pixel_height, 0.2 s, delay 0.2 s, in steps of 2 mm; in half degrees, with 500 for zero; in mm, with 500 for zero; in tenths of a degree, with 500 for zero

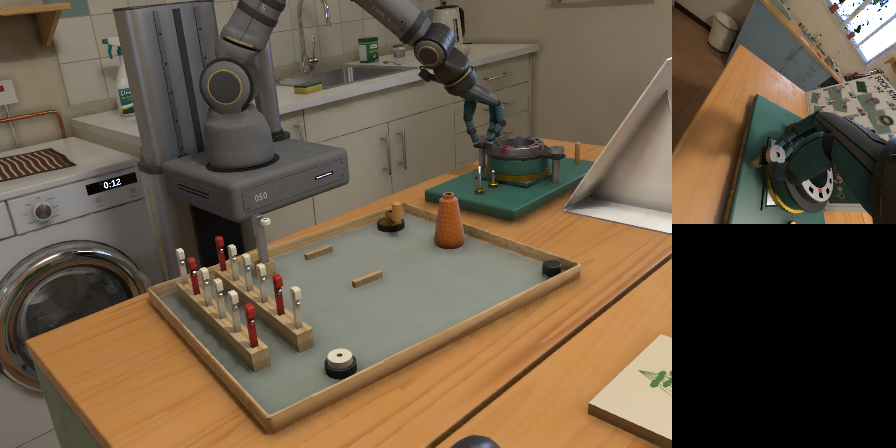R 270 306 1213, -2 100 0, 97 2 23, 18, tips 12 23 104, 18 55 106, 3 52 105. Base. Camera 1264, -3 36 93, 100 9 0

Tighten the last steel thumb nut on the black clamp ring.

R481135479500589500485t503511497i499489496m501497499 B500500500
